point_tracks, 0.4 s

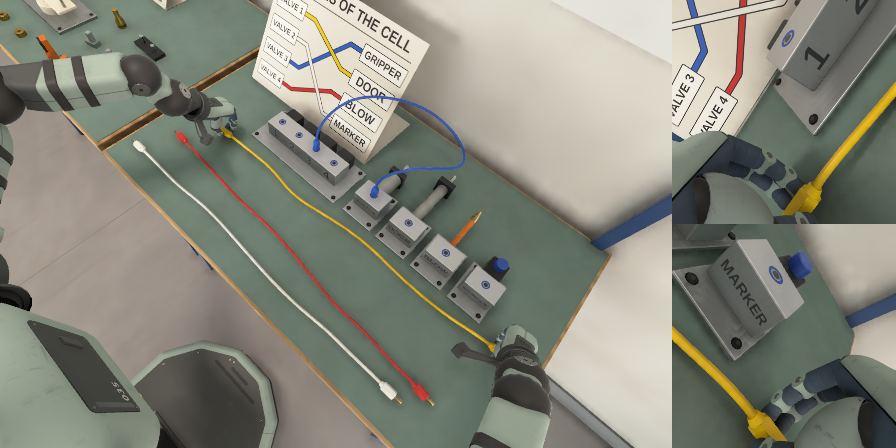R 316 244 701, 1 51 86, 65 -65 38, 11, tips 12 27 104, 20 50 105, 6 51 105, -8 35 48. L -275 -233 898, -16 39 91, -64 66 -39, 11, tips 13 -28 104, 20 -51 106, 5 -51 104, -8 -35 48. Base. Camera 738, 7 -45 -89
0: (525.4, 333.1, 0.598)
1: (494.0, 355.0, 0.695)
2: (501.7, 342.4, 0.707)
3: (0.012, 0.027, 0.104)
4: (0.020, 0.050, 0.105)
5: (0.006, 0.051, 0.105)
6: (-0.008, 0.035, 0.048)
10: (217.7, 95.3, 0.789)
11: (219.6, 132.9, 0.892)
12: (229.1, 126.0, 0.904)
13: (0.013, -0.028, 0.104)
14: (0.020, -0.051, 0.106)
15: (0.005, -0.051, 0.104)
16: (-0.008, -0.035, 0.048)
base: (0.000, 0.000, 0.000)

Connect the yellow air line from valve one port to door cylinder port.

0: (529.3, 329.2, 0.581)
1: (497.9, 349.9, 0.680)
2: (503.0, 341.5, 0.688)
3: (0.014, 0.048, 0.096)
4: (0.018, 0.039, 0.102)
5: (0.005, 0.042, 0.101)
6: (-0.008, 0.036, 0.047)
10: (216.8, 89.1, 0.769)
11: (220.5, 127.1, 0.874)
12: (226.9, 122.5, 0.882)
13: (0.015, -0.049, 0.096)
14: (0.018, -0.039, 0.102)
15: (0.005, -0.043, 0.100)
